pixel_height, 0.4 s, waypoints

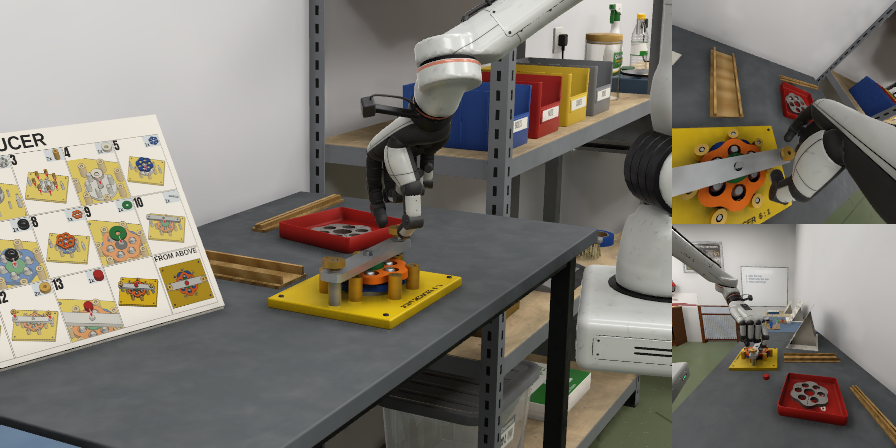R 87 409 1658, 0 100 0, -35 0 94, 39, tips 20 26 167, 21 109 169, 9 63 98, -14 57 88, -30 56 80. Base. Camera 501, 0 24 97, 100 0 0

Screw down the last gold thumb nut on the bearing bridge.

R412228091500500500508t501495509i501505509m499499506r500500504l500500505 B500500500
